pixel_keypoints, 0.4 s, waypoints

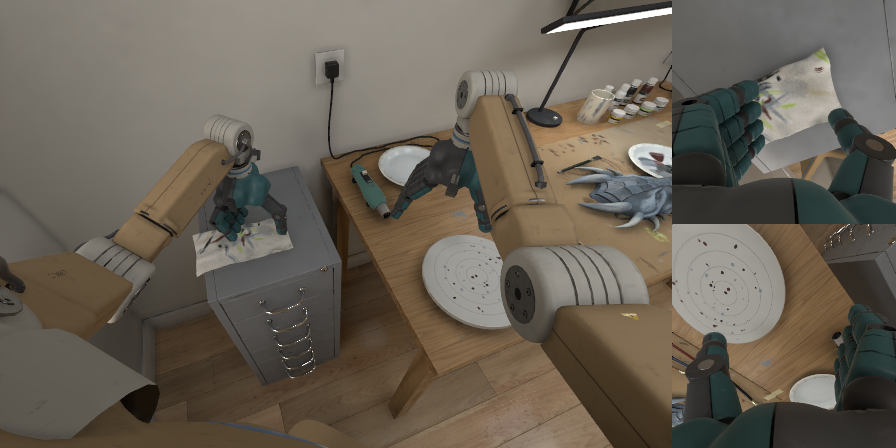R 238 -32 706, 0 66 75, -91 -31 28, 156, tips 0 -96 181, 43 93 184, 14 93 184, -14 93 184, -43 93 184. L -217 -1 831, -2 65 76, 99 12 -8, 93, tips 0 76 180, 43 -42 184, 14 -42 184, -14 -42 184, -43 -42 184. Camera 678, 0 -66 -76

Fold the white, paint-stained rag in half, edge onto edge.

R620414500 L397458498425502513388513482t500482500i500499500m500499500r500499500l500499500
